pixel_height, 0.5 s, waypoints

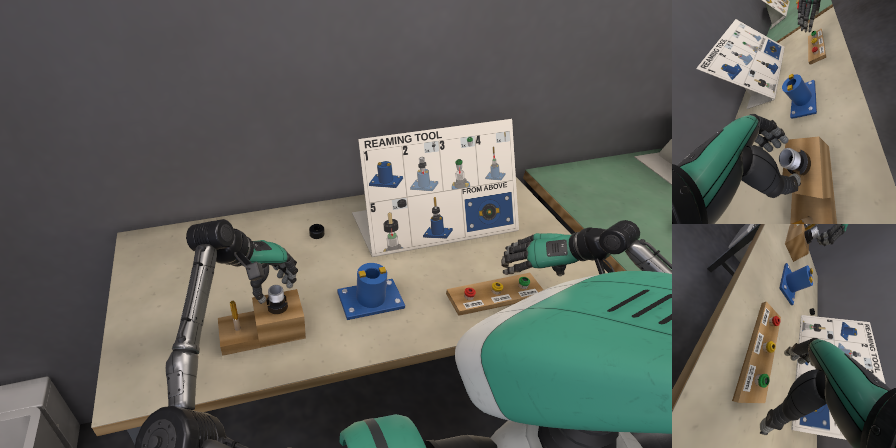R 446 797 800, 8 88 47, -99 2 13, 96, tips 15 -12 123, 21 106 124, 4 106 125, -13 107 122, -28 104 102. L -128 747 699, 1 100 -1, -74 0 -67, 51, tips 15 -14 124, 21 -79 126, 4 -80 125, -12 -80 122, -27 -83 111. Base. Camera 879, 0 64 77, 100 0 0

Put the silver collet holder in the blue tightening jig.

R532270081t500500500i500500500r500500500l500500500 L275291121500500500493t500497500i500502500m500503499r500503500l500503499 B500500500
